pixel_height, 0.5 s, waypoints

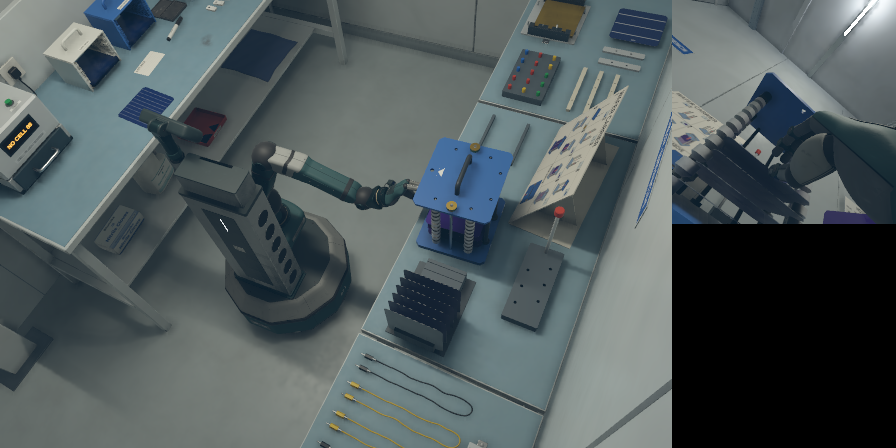R 57 1460 958, 91 14 -39, 13 -99 -6, 10, tips 15 34 124, 24 59 125, 7 60 125. Base. Camera 1564, -14 85 52, 99 16 0

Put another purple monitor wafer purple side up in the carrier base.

R431197104499500500501t500500500i500500500m500501500 B500500500
